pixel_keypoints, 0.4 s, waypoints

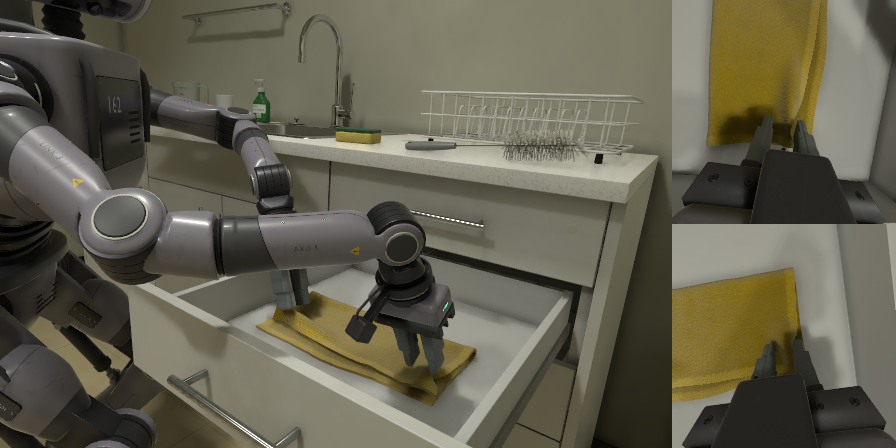R 122 184 619, 27 83 49, 80 10 -60, 26. L -73 131 769, 20 98 -6, -63 8 -77, 31. Camera 998, 5 -96 -26

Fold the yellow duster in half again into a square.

R574546483575645485605656484 L441469465449577476469566477
